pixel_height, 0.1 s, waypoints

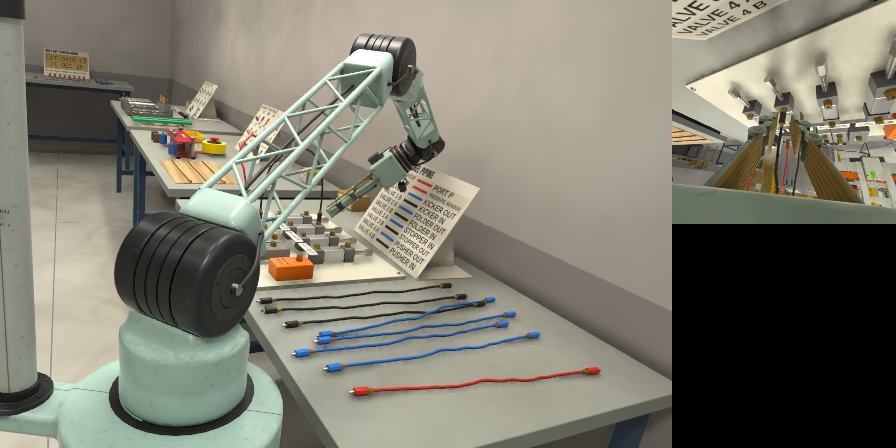R 51 420 1575, -71 71 5, -7 0 -100, 25. Base. Camera 534, 4 29 96, 99 -13 0

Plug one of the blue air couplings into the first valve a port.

R346203144500500500500 B500500500
